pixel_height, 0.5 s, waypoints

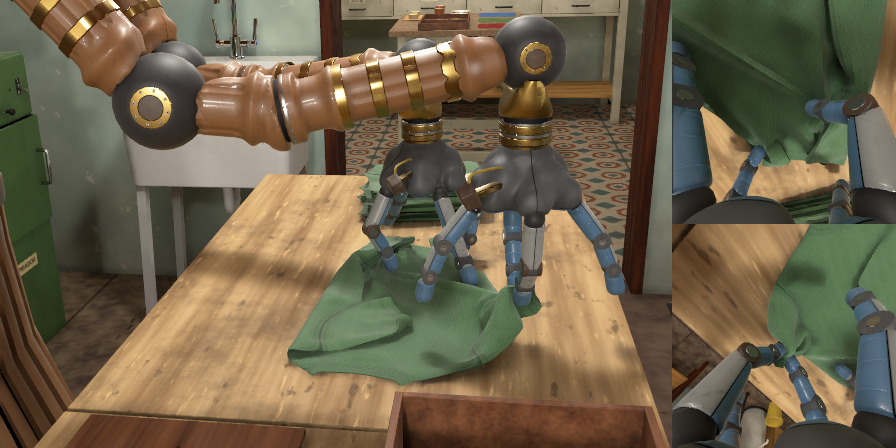R 210 427 942, 1 100 0, -1 0 100, 0, tips 0 -11 179, 116 0 177, 1 9 179, -116 0 177. L 119 481 1194, 3 100 0, -94 2 -34, 90, tips 0 54 178, 144 0 160, 1 -56 178, -141 0 162. Camera 500, -1 34 94, 100 3 0

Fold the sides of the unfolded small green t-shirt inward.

R510272092500500500499t500528481i501500500m500462470r500500500 L422244034500500501509t500505501i501500499m499496501r495500496
